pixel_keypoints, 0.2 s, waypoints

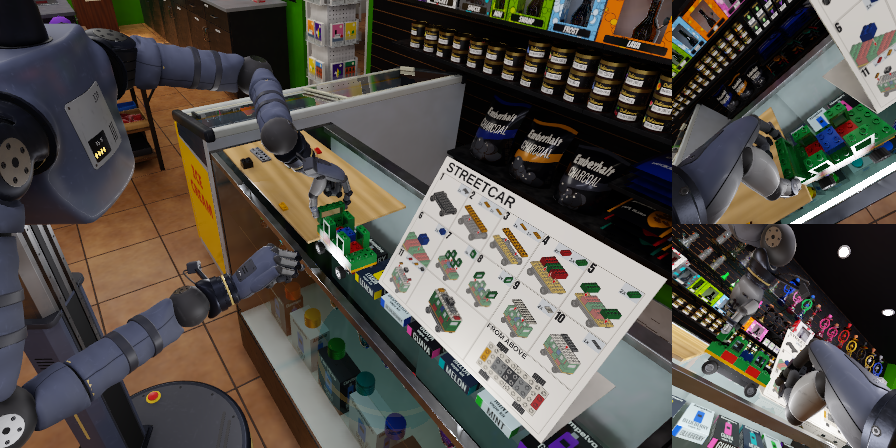R -73 89 917, 77 19 61, 45 -84 -31, 0, tips 21 44 80, 18 47 124, 6 43 74, -10 40 66, -22 39 60. L -12 -35 1050, 1 83 56, -88 28 -38, 39, tips 14 -10 124, 15 -83 126, 6 -45 63, -10 -43 56, -22 -42 51. Base. Camera 674, 0 -82 -58

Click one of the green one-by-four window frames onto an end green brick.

R410552500t500501500i500500500m500500500r500500500l500500500 L493406502486481505502473500t500487499i501514499m500500500r500500500l501501500 B500500500
